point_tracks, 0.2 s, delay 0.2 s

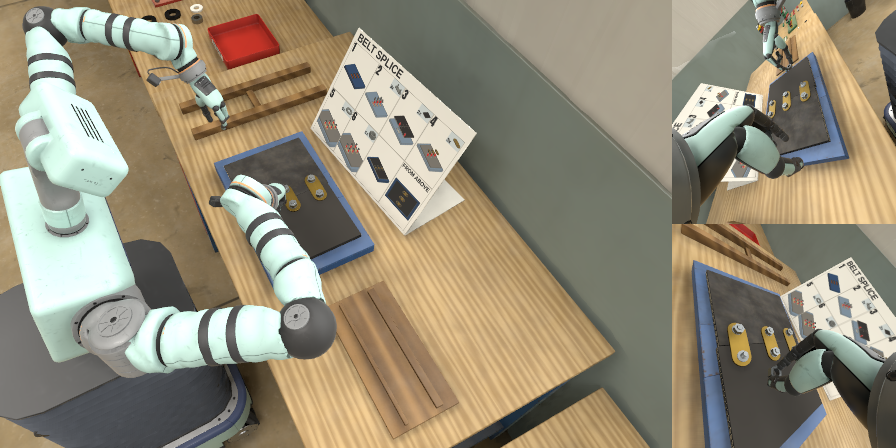R -134 -24 1129, -1 55 83, 43 -75 50, 5, tips 13 27 105, 13 51 106, 6 37 55. L -287 -244 1227, 0 56 83, -81 -48 33, 17, tips 13 -19 104, 13 -61 105, 5 -37 62. Base. Camera 1887, 0 -55 -83
0: (268.6, 177.9, 1.030)
1: (271.4, 216.2, 1.123)
2: (276.9, 207.9, 1.136)
3: (0.013, 0.027, 0.105)
4: (0.013, 0.051, 0.106)
5: (0.006, 0.037, 0.055)
10: (204.6, 81.8, 1.128)
11: (209.7, 117.9, 1.233)
12: (221.2, 124.4, 1.221)
13: (0.013, -0.019, 0.104)
14: (0.013, -0.061, 0.105)
15: (0.005, -0.037, 0.062)
base: (0.000, 0.000, 0.000)

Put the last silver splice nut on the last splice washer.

0: (269.1, 178.2, 1.030)
1: (272.4, 215.7, 1.124)
2: (276.9, 209.1, 1.134)
3: (0.014, 0.036, 0.103)
4: (0.014, 0.042, 0.103)
5: (0.005, 0.037, 0.055)
10: (205.3, 82.0, 1.128)
11: (210.2, 118.1, 1.233)
12: (221.7, 124.6, 1.221)
13: (0.013, -0.018, 0.104)
14: (0.013, -0.060, 0.105)
15: (0.005, -0.036, 0.062)
base: (-0.006, 0.064, -0.041)
